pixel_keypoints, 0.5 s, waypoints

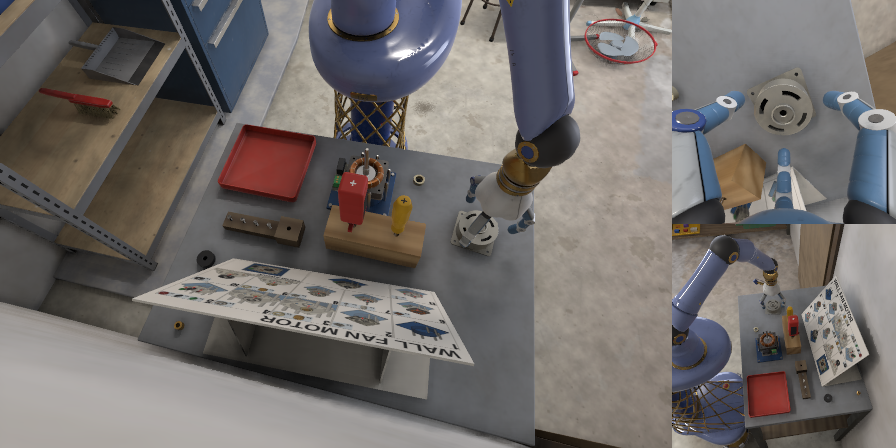R 293 -4 688, 5 43 90, 25 87 -43, 97, tips 0 -57 146, 49 28 146, -49 28 147. Base. Camera 688, -5 -43 -90

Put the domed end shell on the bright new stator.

R662461543628468537654545535t500500500i500500500m500500500 B500500500
